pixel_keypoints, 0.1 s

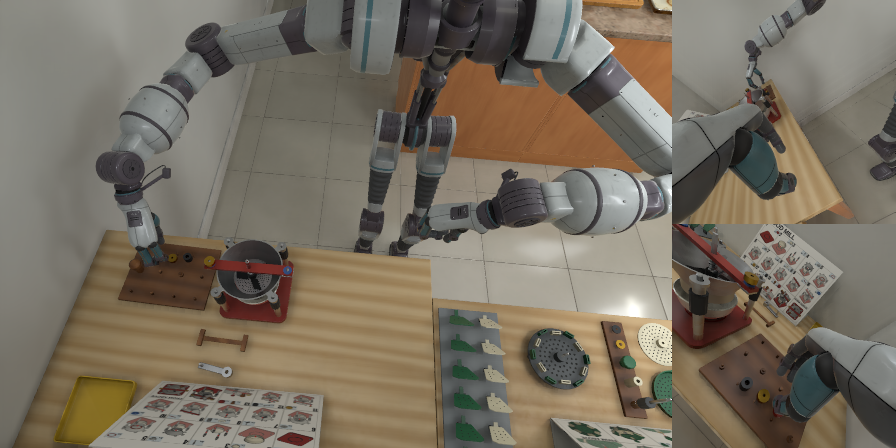R -496 68 1115, -3 50 87, 17 86 -49, 32, tips 21 32 153, 34 84 154, 9 84 154. L 256 31 1015, -5 47 88, 99 12 -1, 23, tips 21 -28 153, 22 -88 154, 9 -54 93. Base. Camera 1113, 3 -50 -87

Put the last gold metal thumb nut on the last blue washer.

R308505504326522506325550502t500500500 L612481500608518500589515500t500500500i500500500m500500500 B500500500
